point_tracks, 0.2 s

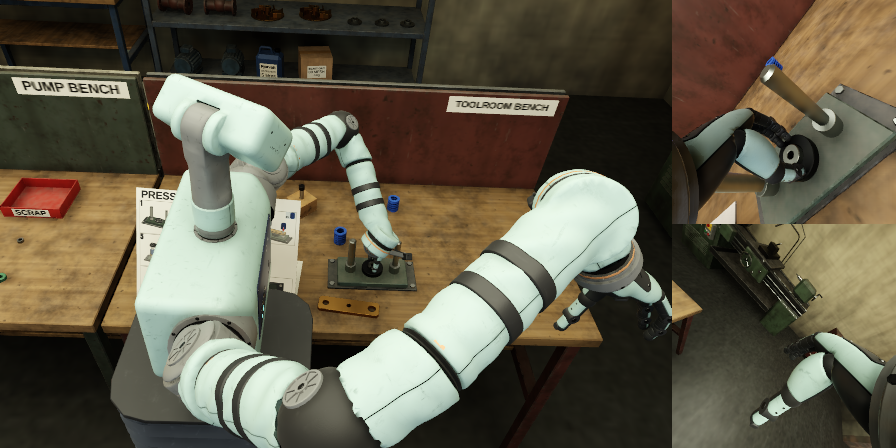R 311 117 591, -4 74 67, 100 3 3, 81, tips 13 -10 103, 18 89 104, 3 90 105. L 106 109 1429, -8 76 65, -1 65 -76, 36, tips 13 -15 104, 18 -63 105, 3 -63 105. Base. Camera 1083, 4 -74 -67
0: (651.3, 250.8, 0.510)
1: (560.9, 322.5, 0.589)
2: (646.5, 325.1, 0.592)
3: (0.013, -0.010, 0.103)
4: (0.018, 0.089, 0.104)
5: (0.003, 0.090, 0.105)
10: (378.9, 229.9, 1.352)
11: (373.5, 269.1, 1.408)
12: (372.5, 255.0, 1.450)
13: (0.013, -0.015, 0.104)
14: (0.018, -0.063, 0.105)
15: (0.003, -0.063, 0.105)
base: (0.000, 0.000, 0.000)

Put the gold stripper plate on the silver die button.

0: (651.2, 250.7, 0.510)
1: (560.8, 322.5, 0.589)
2: (646.4, 325.0, 0.592)
10: (378.6, 229.6, 1.351)
11: (373.5, 269.1, 1.406)
12: (372.5, 254.4, 1.451)
13: (0.013, -0.013, 0.104)
14: (0.018, -0.066, 0.105)
15: (0.003, -0.066, 0.105)
